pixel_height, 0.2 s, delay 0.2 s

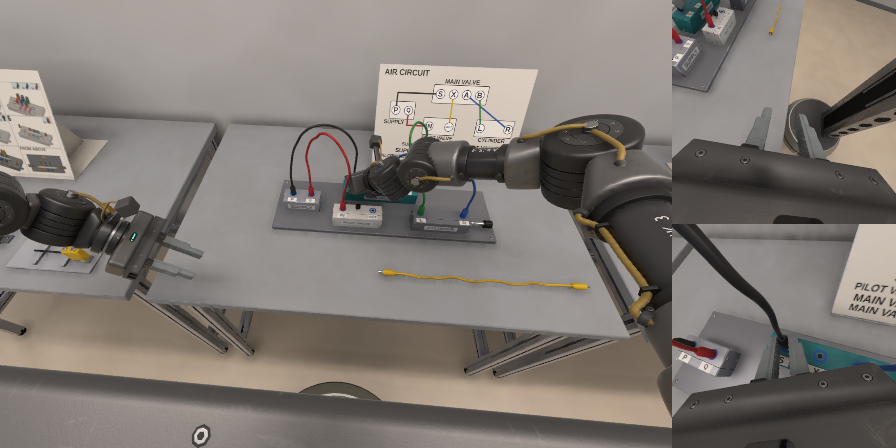R 54 577 569, -31 68 67, 91 2 41, 14. L -280 502 266, 77 64 -6, -7 0 -100, 34. Base. Head 5 54. Camera 656, 0 81 58, 100 0 0

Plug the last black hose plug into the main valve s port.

R354182059499499500486 L191262154500500500500 B500500500
